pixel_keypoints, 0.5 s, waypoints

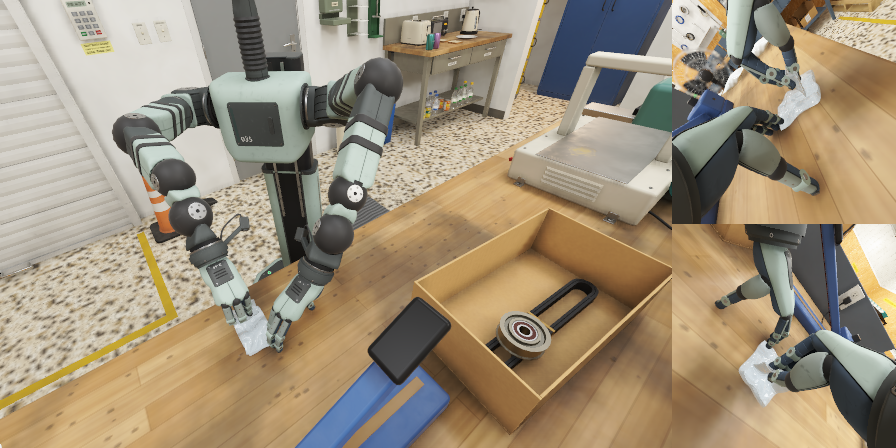R -170 167 573, 9 82 57, 57 42 -70, 0, tips 12 30 105, 20 39 105, 4 40 106, -11 39 102. L -84 189 591, -2 76 65, 68 -46 57, 81, tips 13 11 103, 17 -89 104, 4 -89 105, -10 -90 102. Camera 522, -5 -78 -62

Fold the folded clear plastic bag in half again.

R393578485410644484414655483t503517494i497492497m500494497r500500500 L451589503475622504436673506t500500501i500500500m500497500r500500500
